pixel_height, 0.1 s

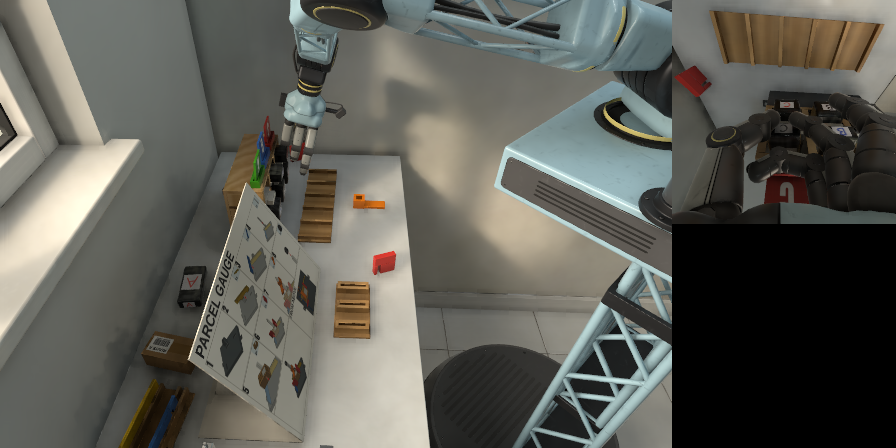R -111 668 1043, -24 97 1, -4 0 -100, 11, tips 0 -17 176, 30 67 179, 0 17 178, -30 -25 119. Base. Camera 840, 0 67 74, 100 0 0

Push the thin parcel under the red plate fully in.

R293149172500500500501t500500500i500500500m500500500r500500500 B500500500
